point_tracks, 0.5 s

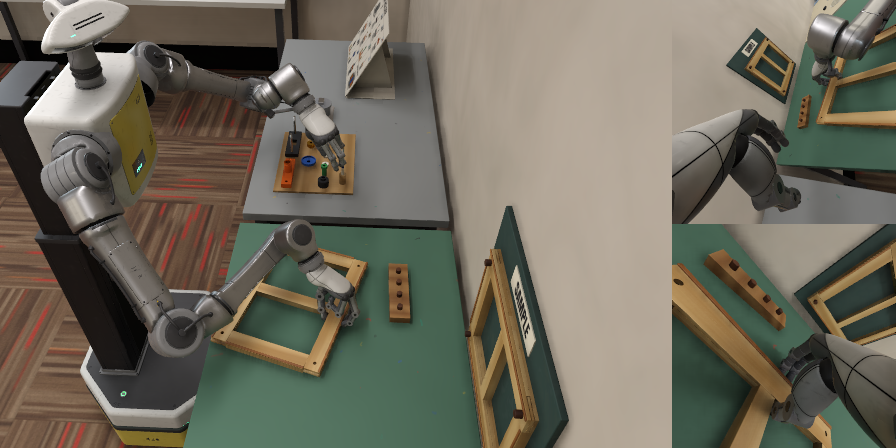R -1 229 1378, -6 90 43, 94 20 -28, 38, tips 14 23 134, 26 77 136, 7 78 135, -11 47 60. L -16 -179 1528, 30 65 69, -55 -48 69, 64, tips 12 -11 134, 26 -91 136, 7 -90 135, -11 -43 71. Base. Camera 1137, 1 -72 -69
0: (337.6, 274.1, 1.326)
1: (323.5, 313.1, 1.386)
2: (345.5, 318.9, 1.370)
3: (0.014, 0.023, 0.134)
4: (0.026, 0.077, 0.136)
5: (0.007, 0.078, 0.135)
6: (-0.011, 0.047, 0.060)
10: (314.5, 123.5, 1.445)
11: (320.9, 151.6, 1.557)
12: (337.4, 163.7, 1.499)
13: (0.012, -0.011, 0.134)
14: (0.026, -0.091, 0.136)
15: (0.007, -0.090, 0.135)
16: (-0.011, -0.043, 0.071)
base: (0.000, 0.000, 0.000)

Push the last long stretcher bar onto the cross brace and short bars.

0: (330.1, 265.8, 1.295)
1: (314.4, 306.9, 1.354)
2: (343.7, 311.4, 1.340)
3: (0.013, 0.015, 0.134)
4: (0.025, 0.086, 0.135)
5: (0.007, 0.086, 0.135)
6: (-0.011, 0.045, 0.065)
10: (310.9, 142.0, 1.445)
11: (320.5, 169.1, 1.555)
12: (331.1, 184.2, 1.493)
15: (0.007, -0.091, 0.135)
16: (-0.011, -0.044, 0.071)
